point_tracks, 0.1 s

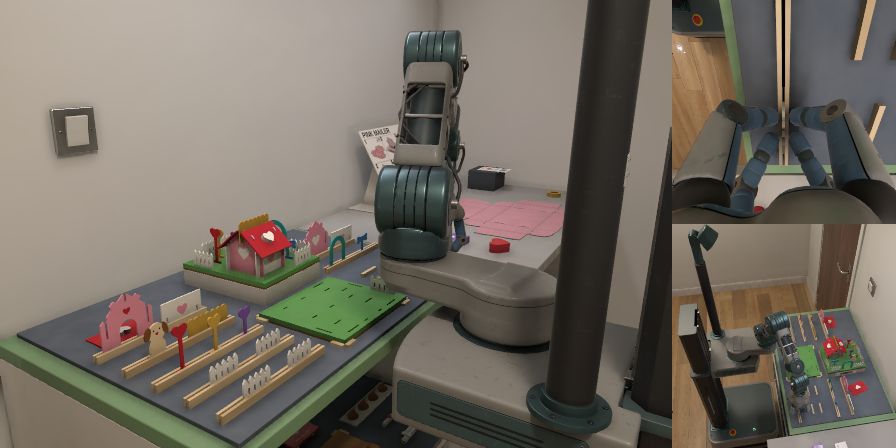R 234 78 1290, 0 96 27, -19 -27 95, 25, tips 0 -22 157, 22 0 157, 0 22 157, -22 0 157. Base. Camera 470, 0 -96 -27
0: (438.7, 206.4, 1.258)
1: (439.7, 259.8, 1.269)
2: (432.8, 253.6, 1.311)
3: (0.000, -0.022, 0.157)
4: (0.022, 0.000, 0.157)
5: (0.000, 0.022, 0.157)
6: (-0.022, 0.000, 0.157)
base: (0.000, 0.000, 0.000)

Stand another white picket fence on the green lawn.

0: (438.7, 206.3, 1.258)
1: (439.1, 259.3, 1.273)
2: (433.3, 254.1, 1.308)
3: (0.000, -0.018, 0.157)
4: (0.018, 0.000, 0.157)
5: (0.000, 0.017, 0.157)
6: (-0.018, 0.000, 0.157)
